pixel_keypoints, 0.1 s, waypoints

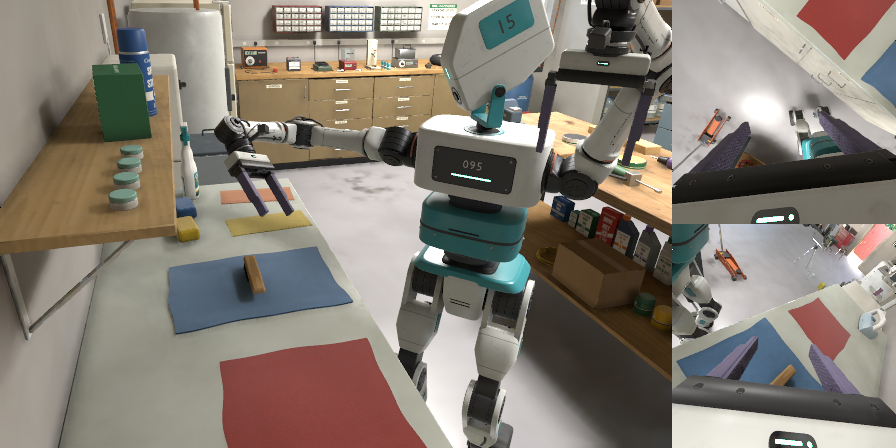R -150 -35 1268, 51 82 -27, -50 3 -86, 95. L 435 -129 896, -2 90 43, -88 -22 41, 128. Camera 723, 2 -90 -43

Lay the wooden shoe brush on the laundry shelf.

R411439526447492513414494523
